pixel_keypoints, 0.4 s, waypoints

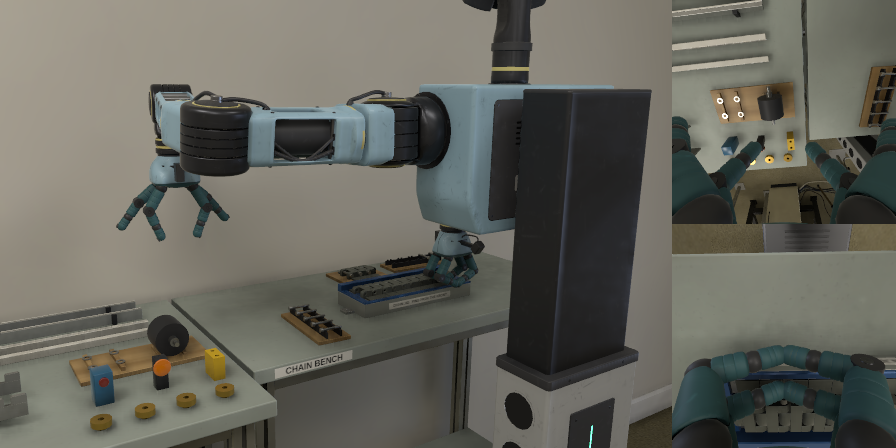R 255 144 1447, 0 98 22, -85 11 -51, 0, tips 19 -5 108, 19 5 108, -19 5 107, -19 -5 108. L -283 9 1161, 0 98 21, 90 -9 42, 112, tips 19 92 115, 19 -91 115, -19 -32 131, -19 31 132. Base. Camera 483, 1 -98 -22

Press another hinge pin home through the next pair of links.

R616497507618574508608577505t500491501i500509501m500509501r500491501 Lt500500500i500500500m500500500r500500500 B500500500
